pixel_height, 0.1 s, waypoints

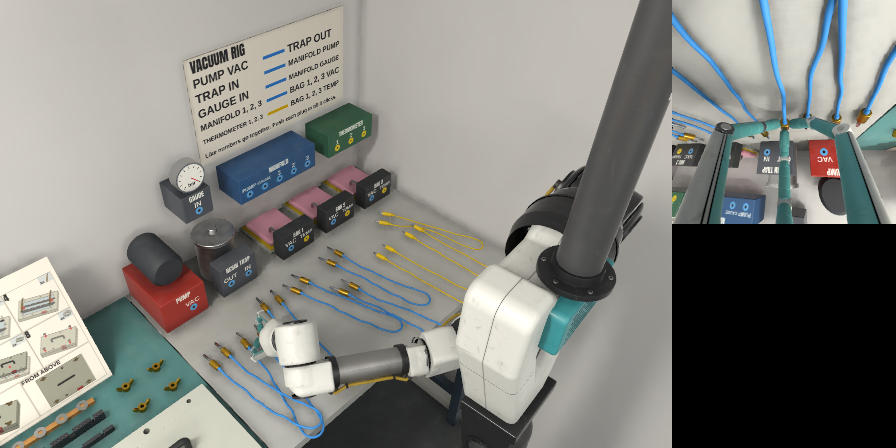R -171 1070 874, -34 71 62, -94 -32 -14, 11, tips 0 -12 199, 12 8 199, -8 5 198. Base. Camera 1101, 0 64 77, 100 0 0

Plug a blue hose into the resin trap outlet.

R261329042500494500489t500504499i495493498m500499500 B500500500
